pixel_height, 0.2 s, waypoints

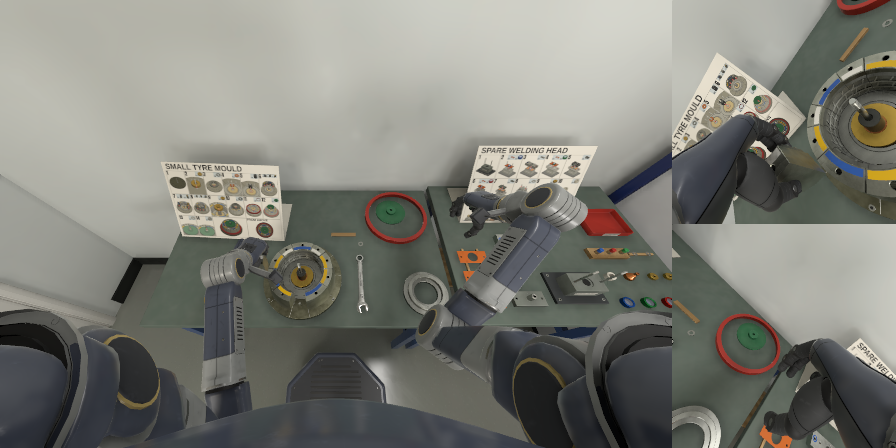R 344 532 364, 0 100 0, -17 0 99, 54, tips 15 12 124, 24 81 126, 6 81 126, -10 40 66, -21 39 60. L -239 668 312, -20 98 4, -18 1 -98, 34, tips 16 -21 124, 24 -71 125, 6 -70 125, -10 -43 56, -22 -42 51. Base. Head 0 56. Camera 831, 0 83 56, 100 0 0

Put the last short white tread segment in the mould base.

R461222299500500500501t499498500i500500500m500500500r500501498l500500500 L282284164499487500485t503456480i497522493m499523490r500500500l501501501 B500500500
